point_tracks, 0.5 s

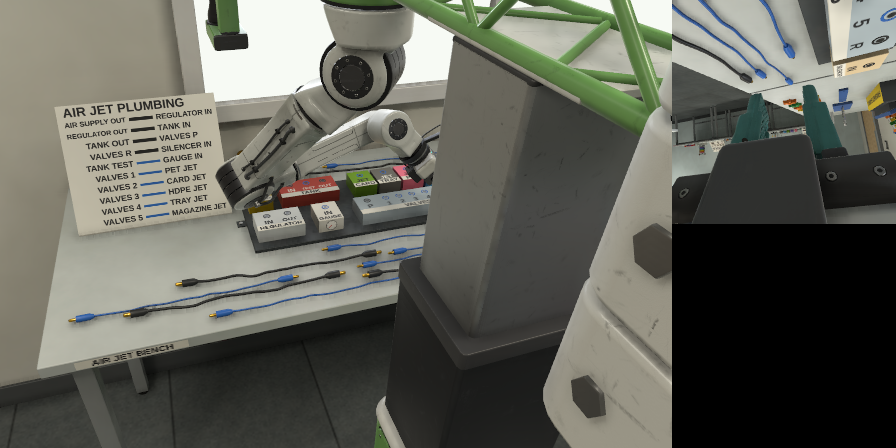R 271 -87 1245, 69 54 48, -12 -57 81, 35. Base. Camera 755, 2 -82 -57
0: (418.5, 155.5, 1.188)
1: (453.4, 192.0, 1.223)
2: (446.5, 180.2, 1.268)
base: (0.000, 0.000, 0.000)

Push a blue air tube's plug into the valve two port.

0: (447.2, 186.6, 1.236)
1: (482.4, 212.7, 1.284)
2: (471.6, 201.6, 1.324)
